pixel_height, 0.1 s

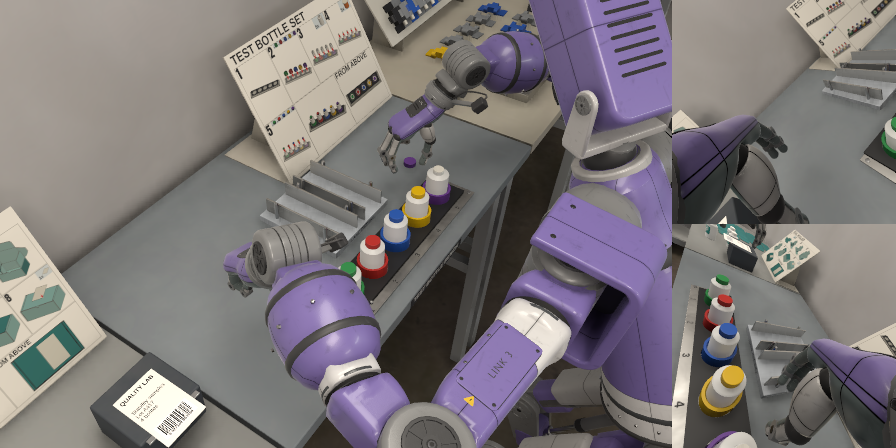R 138 820 1024, 1 100 0, -97 1 -25, 46, tips 15 16 124, 23 77 125, 6 77 126, -10 40 66. L -119 770 635, 0 100 0, 63 0 -78, 80, tips 15 1 124, 24 -94 126, 6 -94 125, -10 -40 66. Base. Camera 922, -1 70 72, 100 1 0

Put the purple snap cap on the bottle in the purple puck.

R409154084500509500499t501500500i500500500m500500500r500500500 L261297152500500500499t500500500i500501500m500500500r500500500 B500500500
